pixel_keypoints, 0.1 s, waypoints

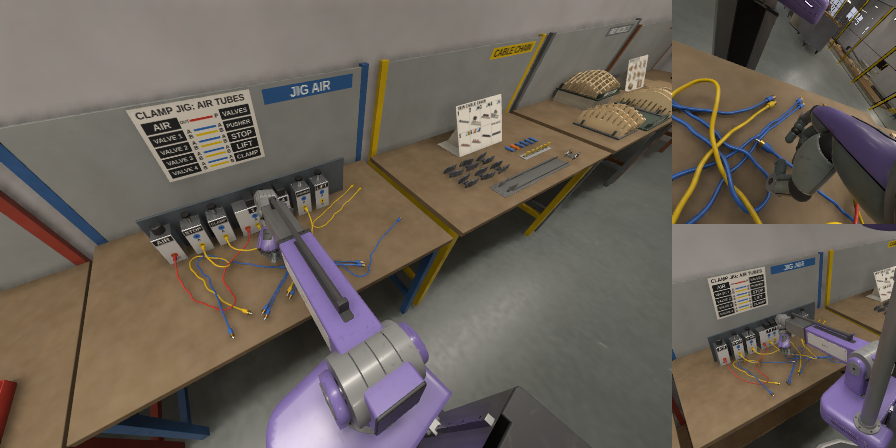R -226 125 952, 8 65 75, -2 76 -65, 12, tips 18 26 104, 18 69 105, 6 36 87, -8 32 78, -18 32 70. Base. Camera 838, 0 -68 -73

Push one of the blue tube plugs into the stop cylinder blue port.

R426525500436551493434557500t500500500i500500500m500500500r500500500l500501500 B500500500
